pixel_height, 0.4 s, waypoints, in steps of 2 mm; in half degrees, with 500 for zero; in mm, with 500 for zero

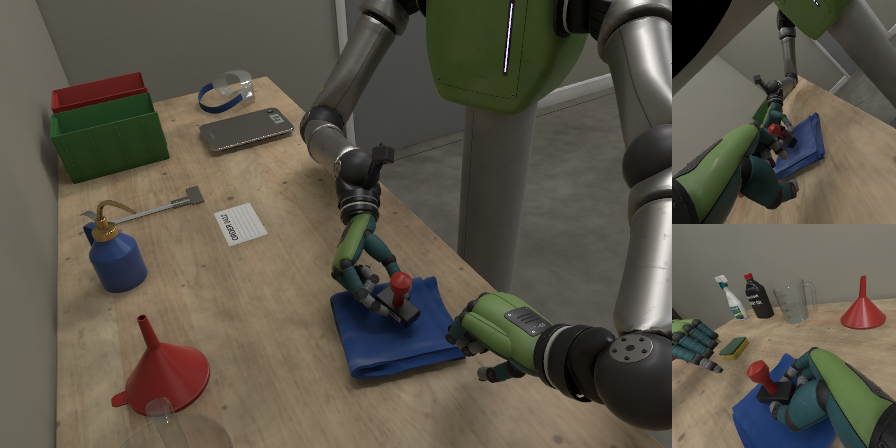R 31 521 535, 54 58 -60, -74 0 -67, 15, tips 16 26 124, 15 66 125, 6 45 63, -10 43 56, -22 42 51. L 120 492 411, -35 89 28, 35 41 -84, 19, tips 15 -23 124, 16 -70 126, 6 -44 74, -10 -41 66, -21 -39 59. Camera 1476, -5 58 81, 100 9 0

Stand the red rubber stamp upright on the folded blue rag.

R390305473500500500485t501508498i501492497m500499500r500500500l501499500 L474351492500500500501t500500501i500500500m500500500r500500500l501500500
